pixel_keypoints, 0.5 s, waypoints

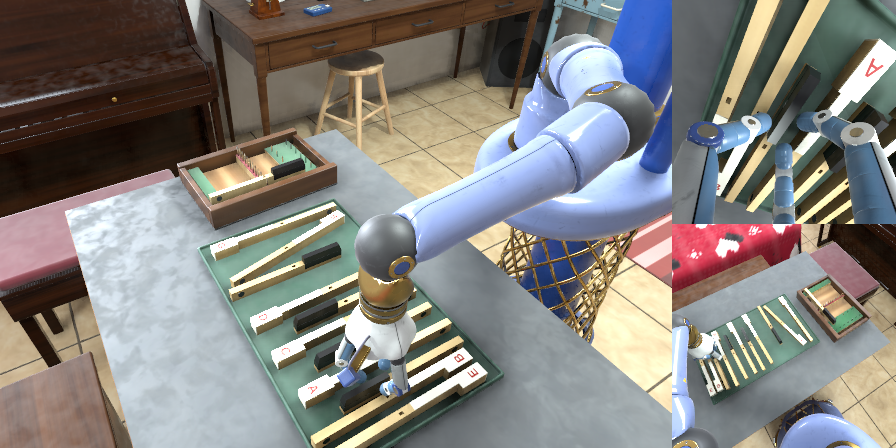R 59 217 722, 1 76 65, -51 -56 66, 29, tips 0 -22 146, 20 11 146, -20 11 146. Base. Camera 675, 0 -76 -65

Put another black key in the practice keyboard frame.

R544645501548740505533708497t500503501i496498500m504498500
